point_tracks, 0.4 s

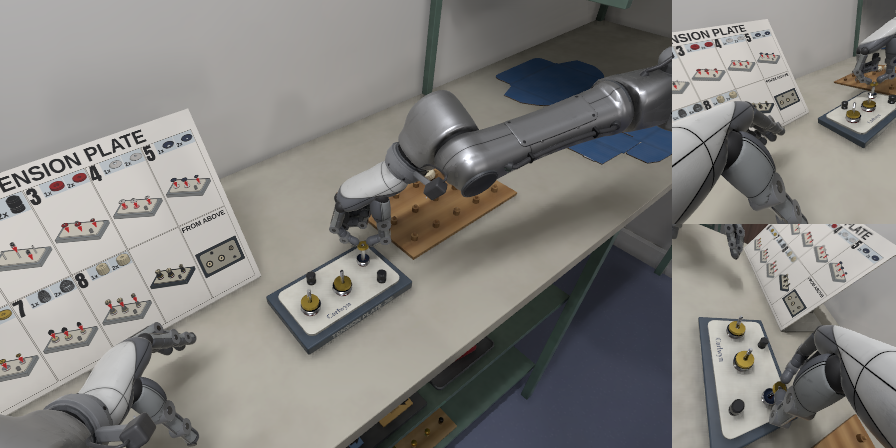R 44 32 744, 6 78 63, -99 -4 15, 3, tips 17 37 122, 19 64 123, 7 48 73, -11 44 65. L -185 200 564, 41 46 79, 32 74 -60, 104, tips 9 10 133, 25 -112 135, 6 -113 135, -11 -113 131. Base. Camera 601, -4 -73 -68
0: (360.1, 181.7, 0.668)
1: (368.7, 242.7, 0.742)
2: (354.9, 242.0, 0.745)
3: (0.017, 0.037, 0.122)
4: (0.019, 0.064, 0.123)
5: (0.007, 0.048, 0.073)
6: (-0.011, 0.044, 0.065)
10: (109.7, 362.4, 0.470)
11: (193.2, 433.7, 0.527)
12: (181.2, 339.4, 0.601)
13: (0.009, 0.010, 0.133)
14: (0.025, -0.112, 0.135)
15: (0.006, -0.113, 0.135)
16: (-0.011, -0.113, 0.131)
base: (0.000, 0.000, 0.000)

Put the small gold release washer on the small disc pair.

0: (361.0, 184.6, 0.671)
1: (368.6, 245.0, 0.745)
2: (356.6, 244.4, 0.748)
3: (0.017, 0.040, 0.121)
4: (0.019, 0.061, 0.122)
5: (0.007, 0.047, 0.073)
10: (109.8, 362.2, 0.470)
11: (193.2, 433.6, 0.527)
12: (181.3, 339.3, 0.601)
